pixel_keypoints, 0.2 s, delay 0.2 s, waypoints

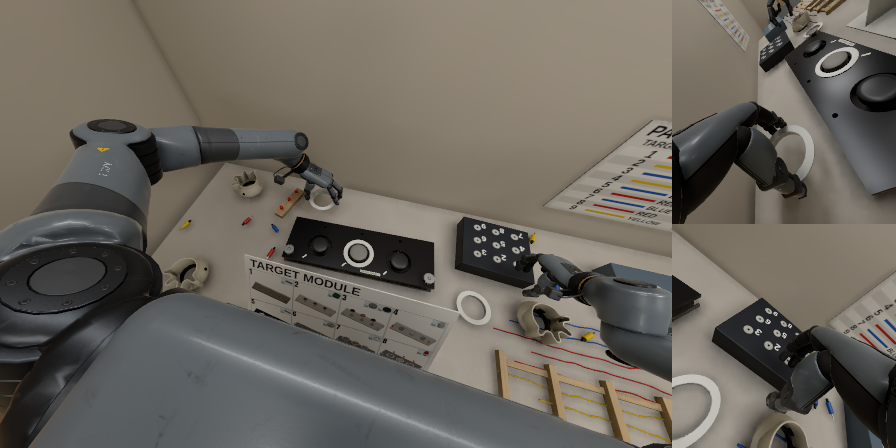R 500 147 591, -1 54 84, 27 -81 52, 52, tips 17 12 124, 27 81 124, 6 81 125, -13 40 67. L -49 -90 781, 1 54 84, -99 -8 6, 88, tips 17 3 124, 29 -101 125, 6 -101 125, -13 -42 57. Base. Head 17 57. Camera 682, 0 -54 -84

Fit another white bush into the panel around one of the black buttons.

R727554499690599503685565496t500500500i500500500m500500500r500500500 L480440442470476449497480449t501487501i500506502m500507500r500499499 B500500501 E497499
